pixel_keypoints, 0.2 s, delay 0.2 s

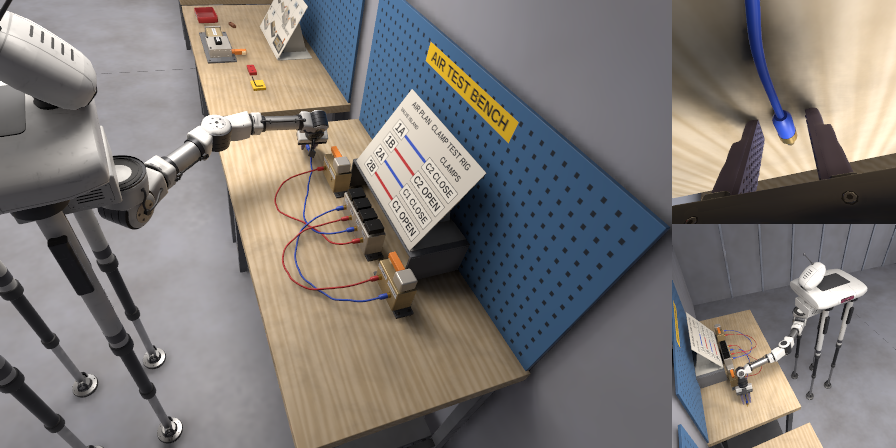R -111 -312 1681, -22 20 95, -97 10 -24, 36. Base. Camera 1880, 11 -69 -72

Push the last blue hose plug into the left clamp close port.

R476364500474382498469382503 B500500500
